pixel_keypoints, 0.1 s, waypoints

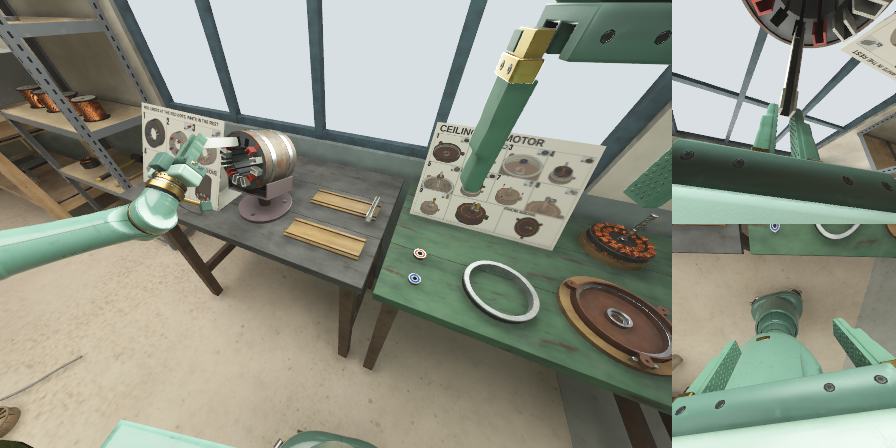R 167 -33 166, 0 71 70, 99 11 -12, 110. L -326 -197 527, 21 -89 40, -92 -4 39, 15. Base. Camera 530, 0 -71 -70

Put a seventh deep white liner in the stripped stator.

R903087504 L341435521363374513369373524 B500500500
